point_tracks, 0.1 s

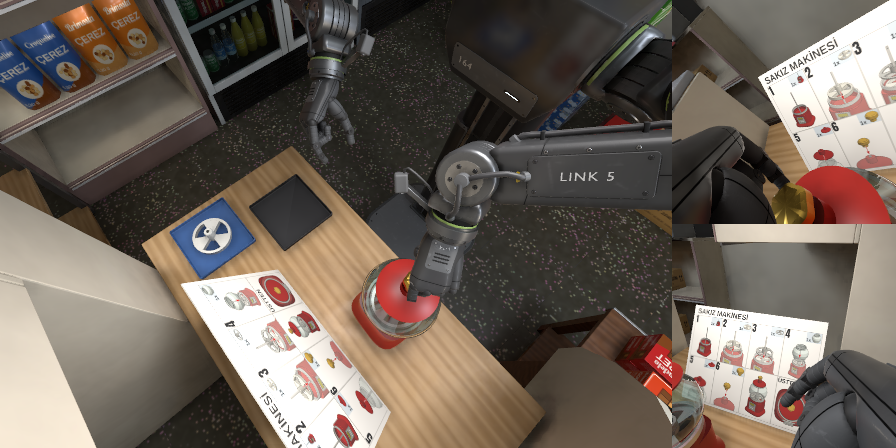R 1 -137 575, 43 75 50, -75 60 -26, 33, tips 13 8 105, 13 71 106, 5 37 63, -9 34 56, -18 33 50. L 124 90 503, 2 39 92, 29 -88 37, 21, tips 13 -16 104, 13 -62 105, 5 -38 52, -9 -36 47, -18 -35 43. Base. Camera 1667, -1 -40 -92
0: (304.1, 82.9, 0.515)
1: (346.6, 139.4, 0.582)
2: (324.5, 155.3, 0.568)
3: (0.013, 0.008, 0.105)
4: (0.013, 0.071, 0.106)
5: (0.005, 0.037, 0.063)
6: (-0.009, 0.034, 0.056)
7: (-0.018, 0.033, 0.050)
10: (434.0, 258.0, 0.393)
11: (415.9, 267.9, 0.511)
12: (410.9, 292.5, 0.495)
13: (0.013, -0.016, 0.104)
14: (0.013, -0.062, 0.105)
15: (0.005, -0.038, 0.052)
16: (-0.009, -0.036, 0.047)
17: (-0.018, -0.035, 0.043)
base: (0.000, 0.000, 0.000)

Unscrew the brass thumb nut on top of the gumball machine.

0: (304.7, 83.8, 0.514)
1: (347.2, 140.2, 0.581)
2: (324.8, 156.3, 0.567)
3: (0.013, 0.007, 0.105)
7: (-0.018, 0.033, 0.049)
10: (435.0, 258.7, 0.393)
11: (424.0, 272.0, 0.509)
12: (403.6, 289.7, 0.498)
13: (0.012, -0.012, 0.104)
14: (0.013, -0.065, 0.105)
16: (-0.009, -0.036, 0.046)
